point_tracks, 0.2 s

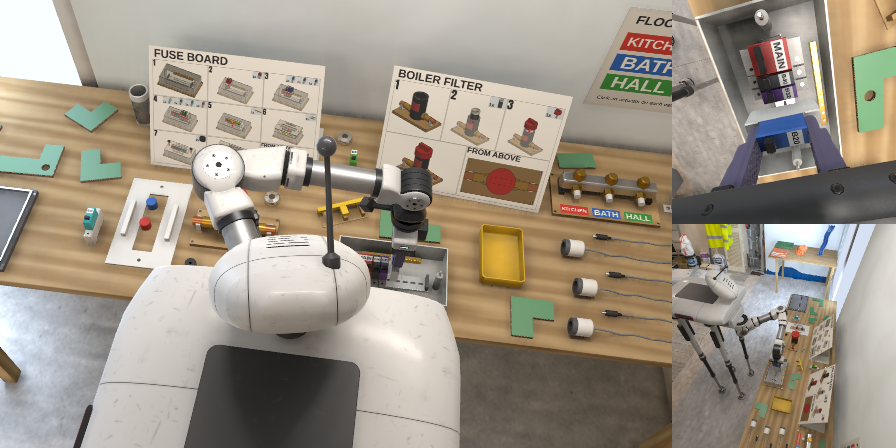R 135 60 1465, -5 56 83, 11 -82 56, 44. Base. Camera 2237, 5 -56 -83
0: (405.7, 219.2, 1.365)
1: (397.1, 263.6, 1.447)
2: (398.8, 238.4, 1.482)
base: (0.000, 0.000, 0.000)

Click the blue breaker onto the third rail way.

0: (402.9, 226.3, 1.387)
1: (395.1, 267.6, 1.471)
2: (396.5, 246.5, 1.501)
